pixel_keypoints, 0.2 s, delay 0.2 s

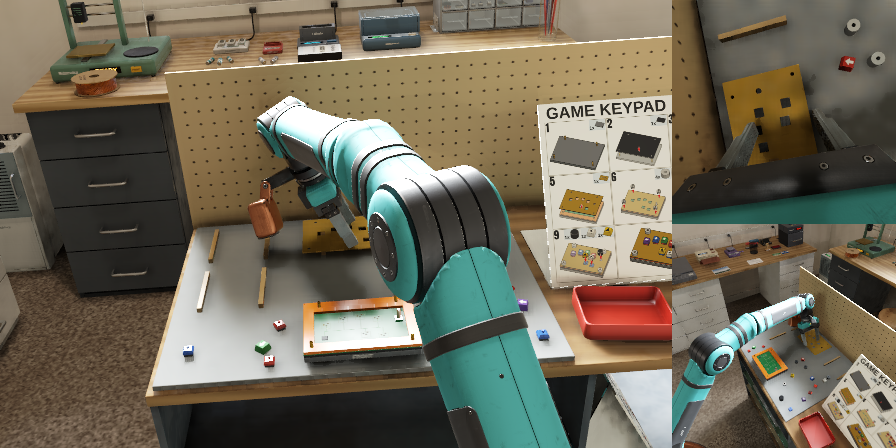R 24 8 1278, 48 76 44, 4 48 -87, 77. Base. Camera 1412, -6 -87 -49

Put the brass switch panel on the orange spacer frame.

R482432501 B500500500
